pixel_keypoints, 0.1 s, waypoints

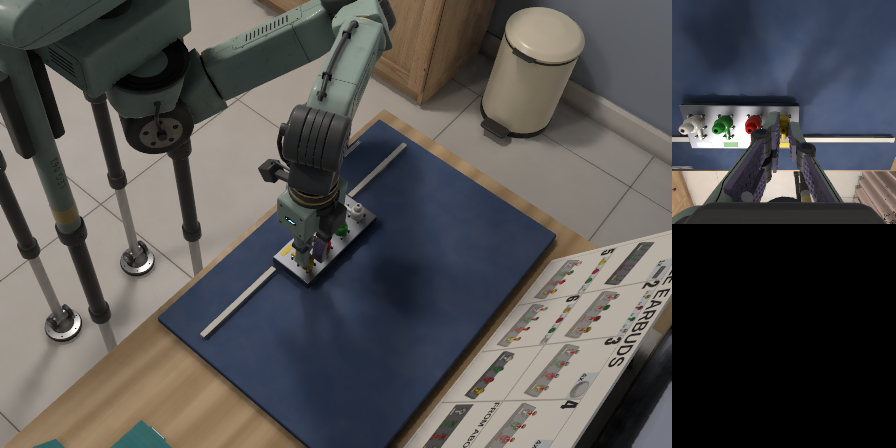R -41 39 1116, -8 57 82, -63 61 -48, 10. Base. Camera 1006, 8 -57 -82

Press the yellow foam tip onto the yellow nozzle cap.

R475466500476532500465548502 B500500500
